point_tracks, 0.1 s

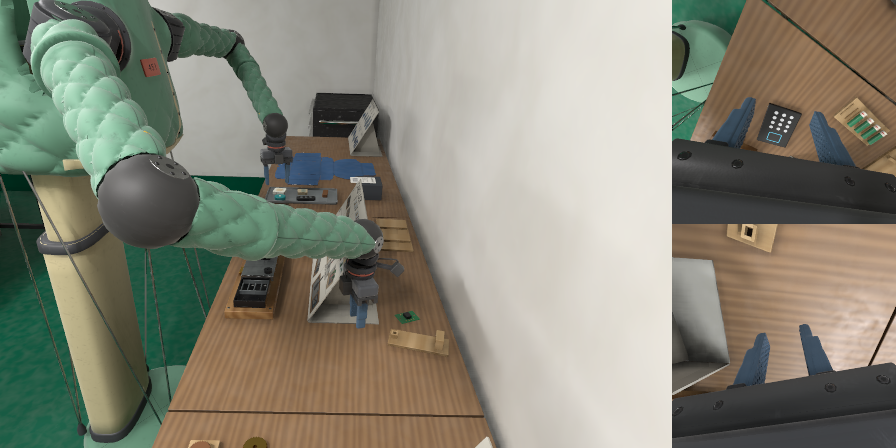R 51 220 1047, -4 90 43, 29 42 -86, 36. L -222 -164 1665, -3 91 42, 94 -12 32, 64. Base. Camera 745, 3 -91 -42
0: (359.5, 272.7, 0.995)
1: (352.7, 309.1, 1.071)
2: (360.5, 323.2, 1.023)
10: (275.3, 148.5, 1.615)
11: (287.0, 178.6, 1.679)
12: (265.2, 180.6, 1.652)
base: (0.000, 0.000, 0.000)

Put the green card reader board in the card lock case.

0: (383.8, 278.9, 1.011)
1: (374.9, 314.8, 1.085)
2: (384.8, 328.6, 1.038)
10: (275.3, 148.4, 1.615)
11: (287.0, 178.6, 1.679)
12: (265.2, 180.5, 1.652)
